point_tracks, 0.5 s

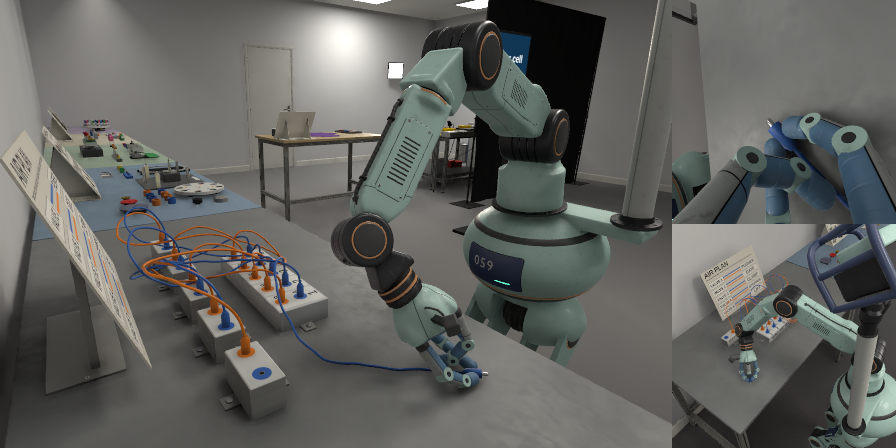R 196 215 589, 64 76 10, -74 58 32, 18, tips 0 28 102, 12 0 144, -10 -3 141. Base. Camera 390, 1 -95 -30
0: (418.1, 309.2, 0.577)
1: (480.3, 363.8, 0.583)
2: (458.3, 375.9, 0.595)
3: (0.000, 0.028, 0.102)
4: (0.012, 0.000, 0.144)
5: (-0.010, -0.003, 0.141)
base: (0.000, 0.000, 0.000)

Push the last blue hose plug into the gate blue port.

0: (418.1, 309.2, 0.577)
1: (480.1, 363.9, 0.583)
2: (458.4, 375.8, 0.595)
4: (-0.008, -0.004, 0.133)
5: (0.010, -0.006, 0.127)
